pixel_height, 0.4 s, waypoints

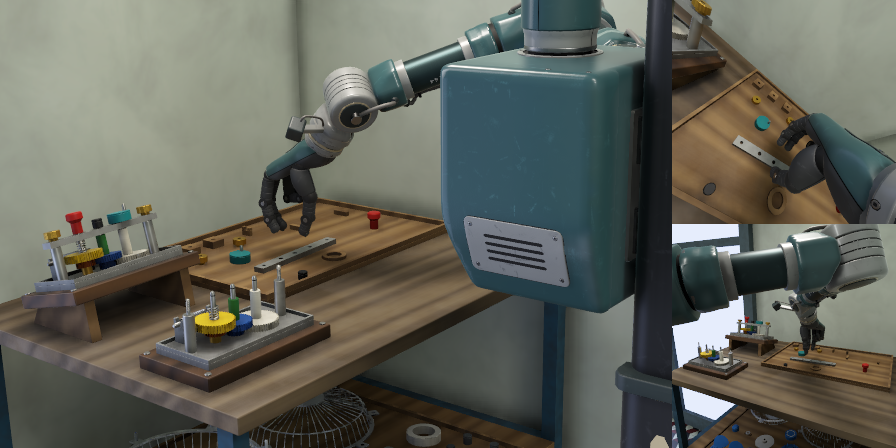R -81 455 1613, 0 100 0, -80 0 60, 33, tips 15 23 124, 24 71 125, 6 71 125, -10 41 66, -22 39 59. Camera 518, -1 27 96, 100 3 0

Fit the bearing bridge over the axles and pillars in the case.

R294239035500500500501t500500500i500500500m500500500r500500500l500500500
